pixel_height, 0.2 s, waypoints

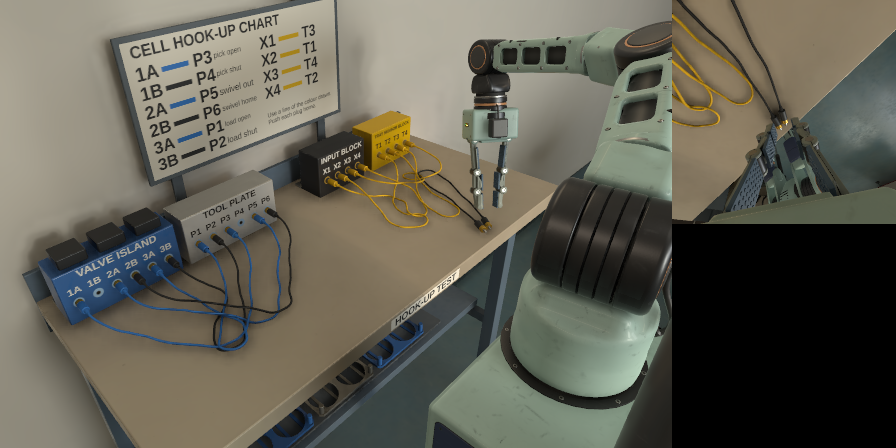R 297 558 922, 2 95 -33, 99 2 12, 28. Base. Camera 620, -2 55 83, 100 4 0

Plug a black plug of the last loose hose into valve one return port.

R485196061505500500493
